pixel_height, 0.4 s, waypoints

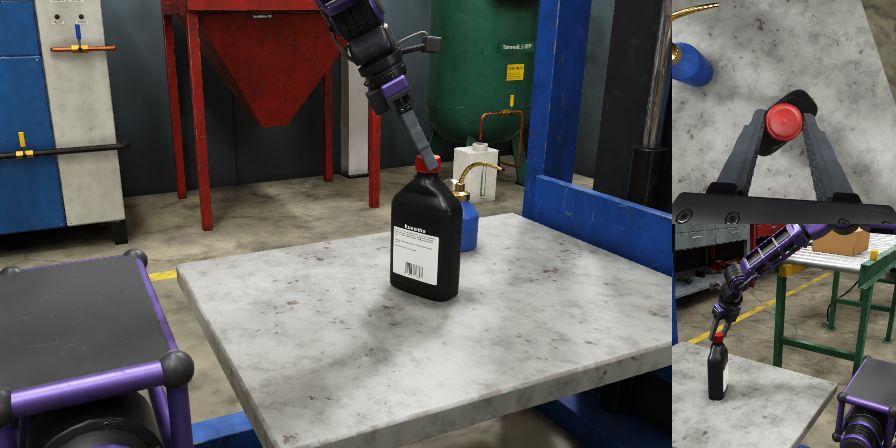R 141 208 975, 46 89 2, 5 0 -100, 38. Camera 432, 0 31 95, 100 1 0

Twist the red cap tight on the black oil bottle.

R424165212500535502490
